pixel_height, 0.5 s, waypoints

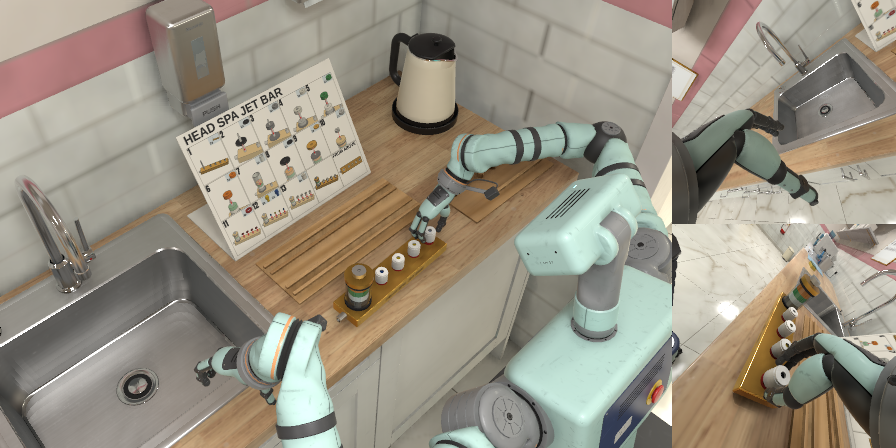R 194 1064 964, 1 100 1, -86 1 -50, 33, tips 12 16 104, 20 61 105, 6 62 105. L -148 846 470, -1 100 0, 93 1 -38, 81, tips 13 10 103, 18 -89 104, 3 -90 105. Base. Camera 1118, -1 73 68, 100 1 0

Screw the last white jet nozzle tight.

R429231054498414500491t500505500i500496500m500496500 L238386272 B500500500
